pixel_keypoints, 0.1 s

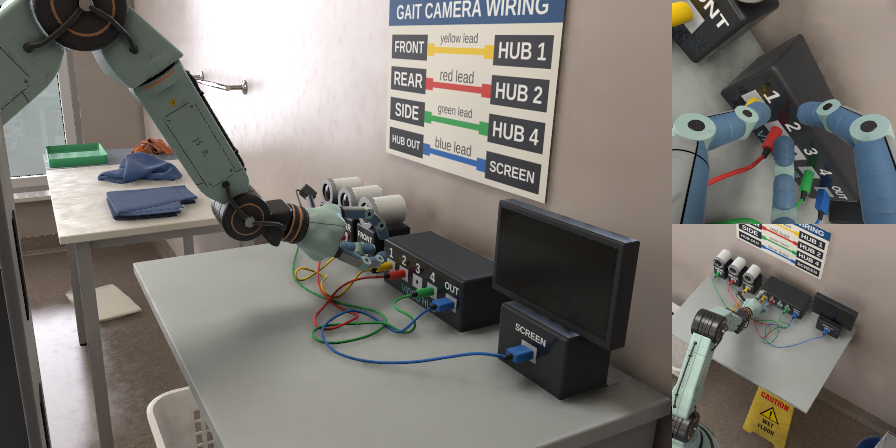R 67 37 1054, 83 23 51, 56 -22 -80, 26, tips 0 -21 147, 18 11 147, -18 10 147. Base. Camera 427, 0 -96 -29

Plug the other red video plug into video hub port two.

R477512513530538509544531513i500500500m499500500 B500500500
